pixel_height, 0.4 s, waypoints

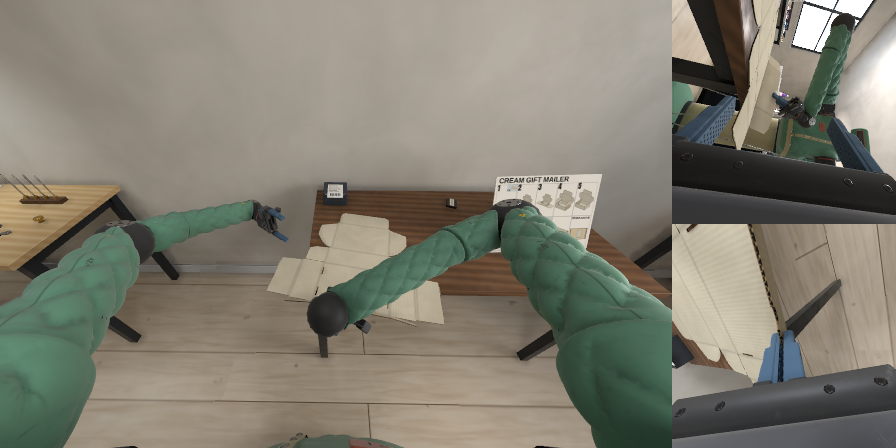R 5 636 334, 11 85 51, -17 53 -83, 2. L -213 625 666, 79 0 -62, 0 -100 0, 110. Base. Head 0 41. Camera 696, 0 67 74, 100 0 0

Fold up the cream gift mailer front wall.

R338300067475497505498 L282228071500500500500
